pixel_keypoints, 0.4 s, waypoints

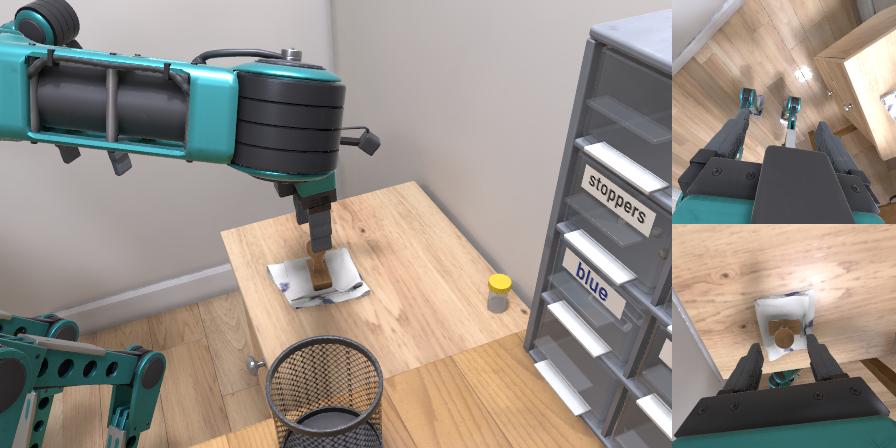R -33 7 863, 6 78 62, 35 56 -75, 61. L -371 -101 909, 6 79 61, 91 21 -36, 94. Camera 633, -6 -79 -61

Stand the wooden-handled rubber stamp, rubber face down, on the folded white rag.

R445360434447453440463498440 L235293500
